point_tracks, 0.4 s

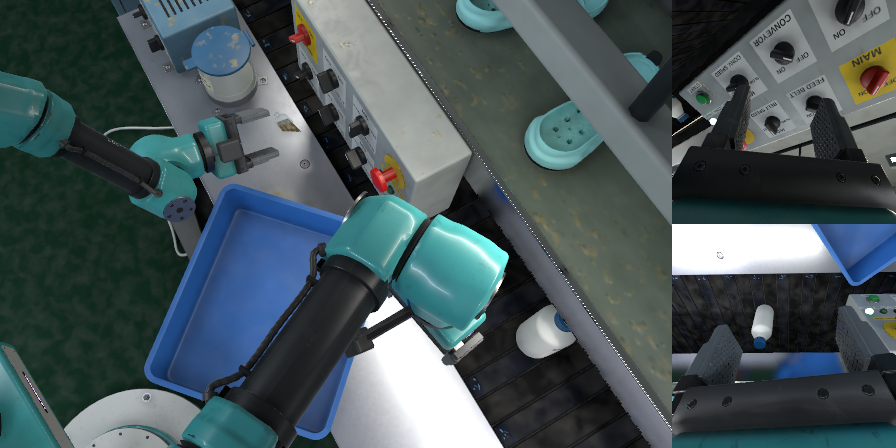R 110 112 736, 1 35 94, -62 -73 28, 94. L -123 -156 1057, 88 -33 33, -19 -90 -40, 61. Camera 1117, -1 -35 -94
0: (441.2, 291.4, 0.624)
1: (458.4, 353.6, 0.720)
2: (395.4, 280.3, 0.752)
10: (197.1, 153.1, 1.017)
11: (258.0, 109.9, 1.041)
12: (269.0, 154.5, 1.073)

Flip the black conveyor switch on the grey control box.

0: (441.6, 291.5, 0.624)
1: (458.6, 353.7, 0.720)
2: (395.6, 280.3, 0.752)
10: (223.1, 155.1, 1.042)
11: (279.0, 108.1, 1.058)
12: (292.7, 149.3, 1.091)
